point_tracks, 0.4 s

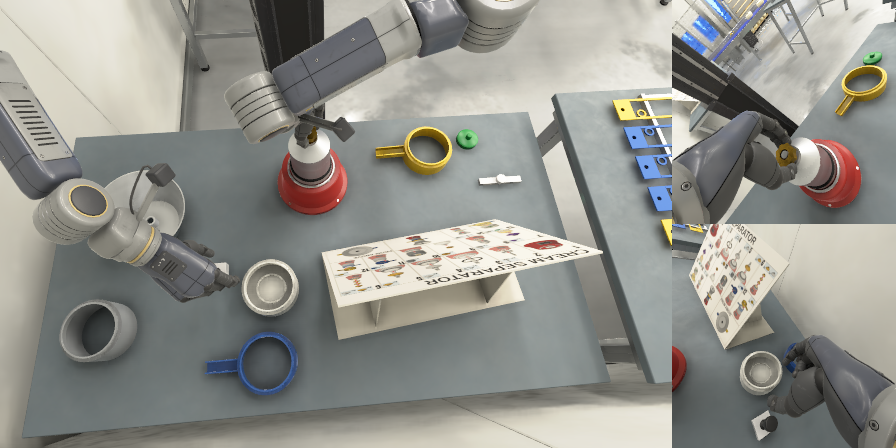R -202 75 625, 16 13 98, 72 66 -21, 34, tips 15 13 125, 15 81 126, 6 43 74, -10 40 66, -22 39 60. L -52 -173 671, -2 33 94, -29 90 -32, 30, tips 15 -24 124, 23 -68 125, 7 -70 125, -11 -43 56, -22 -42 51. Base. Camera 791, 2 -33 -94
0: (179.8, 264.7, 0.508)
1: (210.1, 255.1, 0.631)
2: (230.3, 276.1, 0.620)
3: (0.015, 0.013, 0.125)
4: (0.015, 0.081, 0.126)
5: (0.006, 0.043, 0.074)
6: (-0.010, 0.040, 0.066)
7: (-0.022, 0.039, 0.060)
10: (303.8, 87.5, 0.558)
11: (303.3, 142.1, 0.663)
12: (311.6, 120.5, 0.679)
13: (0.015, -0.024, 0.124)
14: (0.023, -0.068, 0.125)
15: (0.007, -0.070, 0.125)
16: (-0.011, -0.043, 0.056)
17: (-0.022, -0.042, 0.051)
base: (0.000, 0.000, 0.000)

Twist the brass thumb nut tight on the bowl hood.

0: (179.7, 264.8, 0.508)
1: (210.0, 255.2, 0.631)
2: (230.2, 276.2, 0.620)
3: (0.015, 0.012, 0.125)
5: (0.006, 0.044, 0.073)
6: (-0.010, 0.040, 0.067)
7: (-0.021, 0.039, 0.060)
10: (303.3, 87.5, 0.559)
11: (311.7, 143.3, 0.664)
12: (302.9, 119.3, 0.681)
13: (0.016, -0.022, 0.124)
14: (0.024, -0.071, 0.125)
15: (0.007, -0.074, 0.125)
17: (-0.021, -0.042, 0.051)
